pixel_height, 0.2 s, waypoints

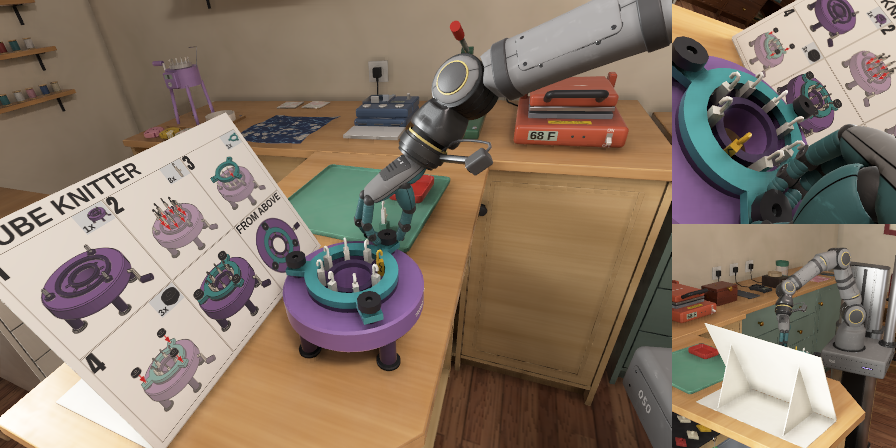R 41 304 458, 0 100 0, -100 0 -10, 20, tips 14 23 104, 17 56 105, 3 55 105. Base. Camera 425, -6 52 85, 99 11 0

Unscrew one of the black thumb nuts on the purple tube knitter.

R386234120500500500505t500498500i500503500m500503500 B500500500
